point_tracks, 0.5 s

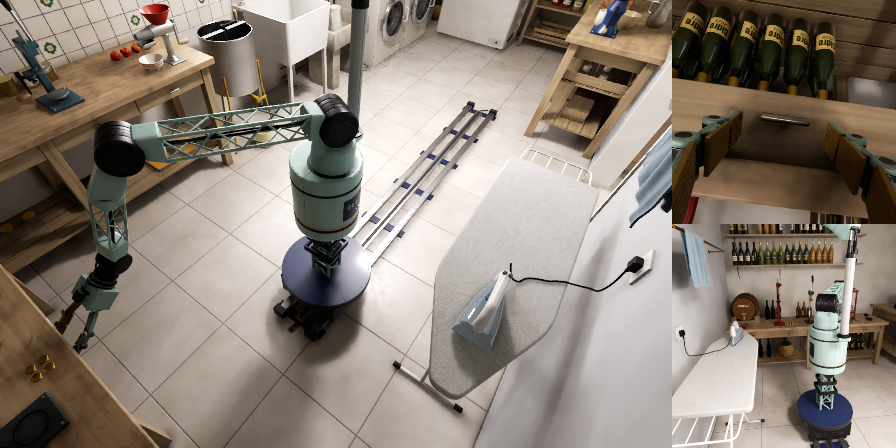R -962 419 1242, -50 86 1, 80 47 -37, 104. Base. Camera 1864, 2 -65 -76
0: (83.1, 311.0, 1.241)
1: (57.7, 329.8, 1.265)
2: (75.5, 350.4, 1.219)
base: (0.000, 0.000, 0.000)

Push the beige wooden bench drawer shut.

0: (103.8, 286.1, 1.265)
1: (76.8, 303.3, 1.294)
2: (99.0, 326.4, 1.238)
